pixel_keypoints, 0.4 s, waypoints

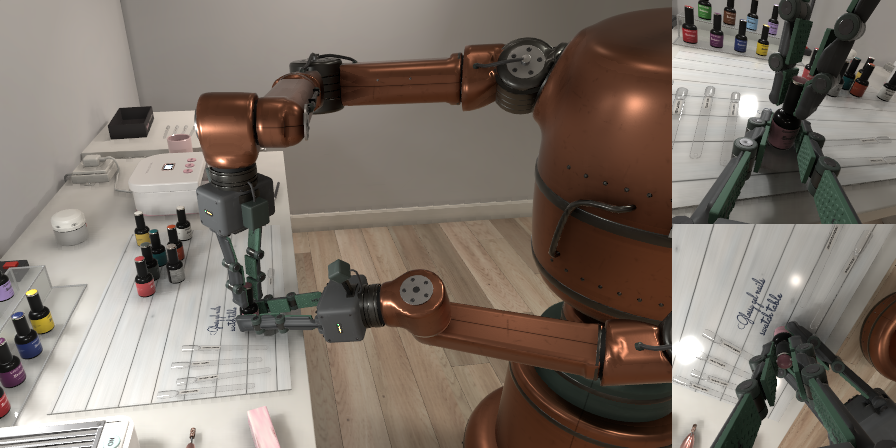R -138 102 780, 1 88 47, 67 -36 65, 16. L -129 144 800, -95 12 30, 21 -46 86, 28. Camera 532, 0 -88 -48

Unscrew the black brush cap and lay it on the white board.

R403494499408602503414591495 L489625499421628484416639515
